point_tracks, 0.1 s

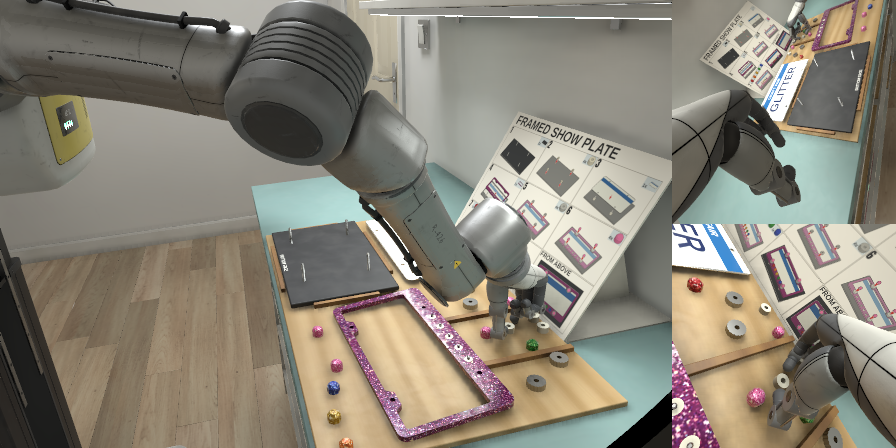R 271 162 815, 7 92 39, 67 -33 66, 14, tips 16 29 122, 18 72 123, 7 47 80, -11 43 71. L -176 -204 1254, 7 92 39, -84 -16 52, 14, tips 16 -29 122, 18 -72 123, 7 -47 80, -11 -43 72. Base. Camera 500, -7 -92 -39
0: (512.7, 258.1, 0.768)
1: (503.0, 331.6, 0.803)
2: (513.0, 321.5, 0.826)
3: (0.016, 0.029, 0.122)
4: (0.018, 0.072, 0.123)
5: (0.007, 0.047, 0.080)
6: (-0.011, 0.043, 0.071)
10: (255.7, 87.5, 1.207)
11: (256.5, 137.8, 1.263)
12: (267.5, 138.9, 1.245)
13: (0.016, -0.029, 0.122)
14: (0.018, -0.072, 0.123)
15: (0.007, -0.047, 0.080)
16: (-0.011, -0.043, 0.072)
base: (0.000, 0.000, 0.000)

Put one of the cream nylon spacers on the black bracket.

0: (512.3, 261.3, 0.769)
1: (502.9, 334.5, 0.805)
2: (512.8, 324.3, 0.827)
3: (0.016, 0.030, 0.122)
4: (0.017, 0.072, 0.123)
5: (0.007, 0.047, 0.081)
15: (0.006, -0.047, 0.081)
